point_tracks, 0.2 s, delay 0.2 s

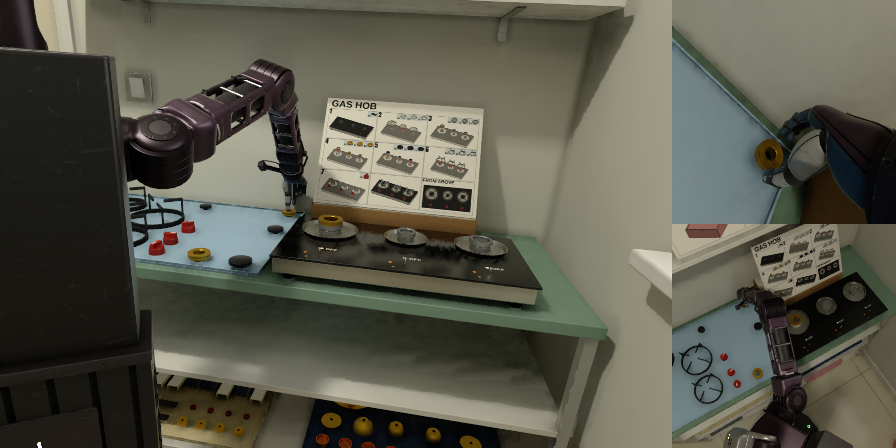R -138 -59 1293, -6 94 33, 8 -33 94, 51, tips 12 8 105, 20 71 105, 5 72 105, -9 34 56, -18 33 50. Base. Camera 417, 6 -94 -33
0: (290.1, 163.9, 1.253)
1: (286.8, 206.8, 1.259)
2: (291.0, 200.0, 1.326)
3: (0.012, 0.008, 0.105)
4: (0.020, 0.071, 0.105)
5: (0.005, 0.072, 0.105)
6: (-0.009, 0.034, 0.056)
7: (-0.018, 0.033, 0.050)
base: (0.000, 0.000, 0.000)

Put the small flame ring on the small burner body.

0: (290.1, 166.4, 1.255)
1: (287.1, 209.0, 1.263)
2: (291.0, 202.7, 1.326)
3: (0.012, 0.013, 0.105)
4: (0.020, 0.069, 0.105)
5: (0.005, 0.069, 0.105)
6: (-0.008, 0.034, 0.055)
7: (-0.018, 0.033, 0.049)
